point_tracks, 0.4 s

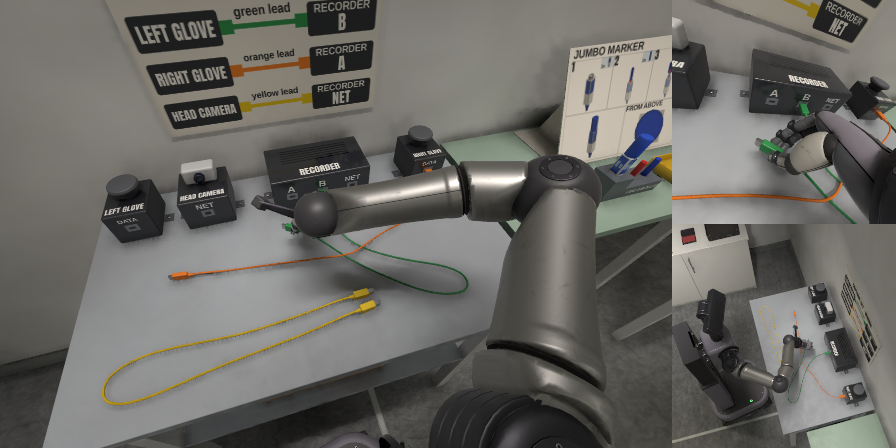R -83 6 646, -45 51 73, 34 -66 67, 5, tips 12 30 104, 20 47 105, 5 47 105, -8 36 47. Base. Head -26 50. Camera 568, 0 -65 -76
0: (318.7, 191.9, 0.558)
1: (292.6, 229.7, 0.638)
2: (297.5, 221.8, 0.654)
3: (0.012, 0.030, 0.104)
4: (0.020, 0.047, 0.105)
5: (0.005, 0.047, 0.105)
6: (-0.008, 0.036, 0.047)
base: (0.000, 0.000, 0.000)
head: (-0.459, 0.867)

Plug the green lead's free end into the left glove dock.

0: (299.3, 174.6, 0.599)
1: (266.3, 218.4, 0.644)
2: (271.6, 215.9, 0.662)
3: (0.013, 0.042, 0.100)
4: (0.019, 0.040, 0.103)
5: (0.005, 0.041, 0.102)
